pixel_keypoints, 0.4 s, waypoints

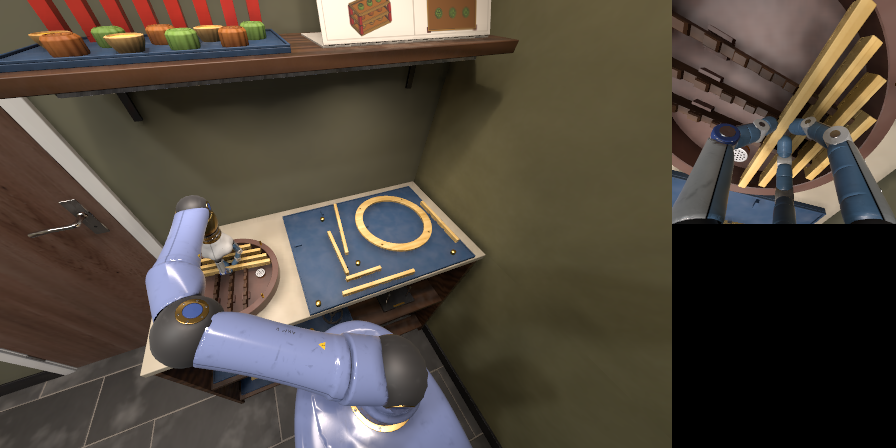R -351 138 740, 1 69 73, -24 -71 67, 15, tips 0 -17 146, 11 8 146, -13 8 146. Base. Camera 1530, 0 -69 -73

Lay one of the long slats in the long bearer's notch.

R379528502393566507394556498t500502499i499498499m501499499 B500500500
